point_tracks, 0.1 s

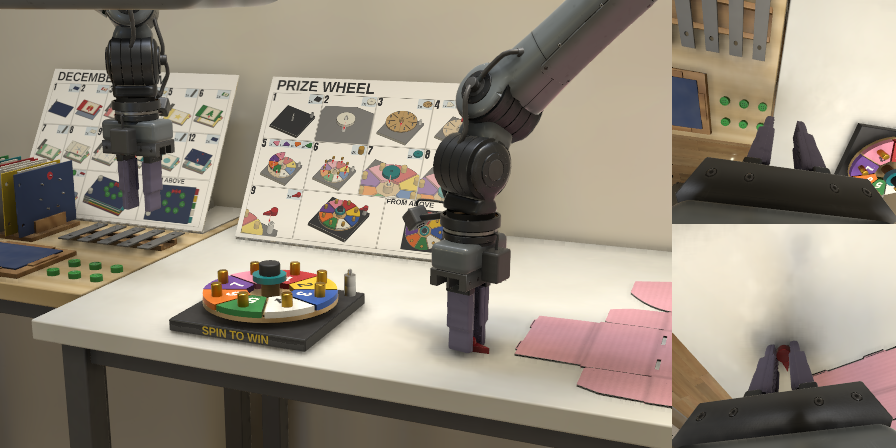R 156 135 1121, 1 97 24, 62 -19 76, 19. L -291 -34 1406, 1 97 24, 91 10 -40, 29. Base. Camera 421, -1 -97 -24
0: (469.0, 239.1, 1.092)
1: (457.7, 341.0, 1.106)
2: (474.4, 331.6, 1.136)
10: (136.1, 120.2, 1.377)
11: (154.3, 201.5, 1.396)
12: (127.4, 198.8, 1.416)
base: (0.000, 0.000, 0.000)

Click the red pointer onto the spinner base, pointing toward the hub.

0: (459.0, 211.0, 1.095)
1: (450.5, 310.5, 1.118)
2: (462.2, 306.9, 1.130)
